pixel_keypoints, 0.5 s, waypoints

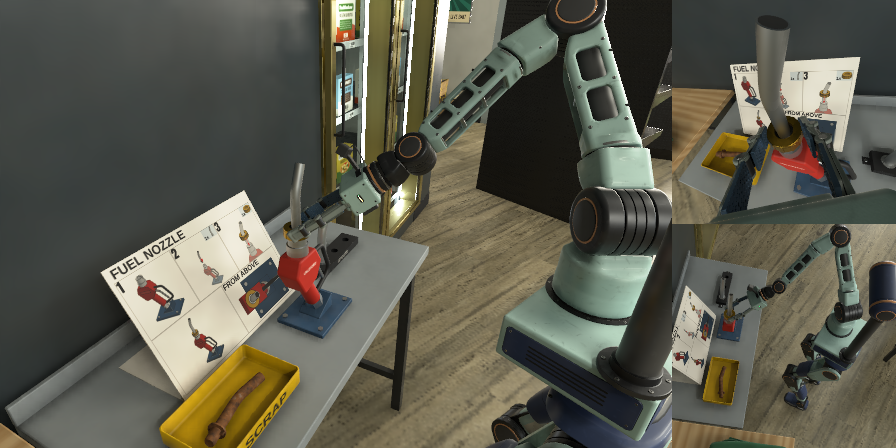R -76 3 917, -82 49 30, 4 -48 88, 53. Camera 720, 0 -88 -47

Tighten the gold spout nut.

R495479430451509509471495482
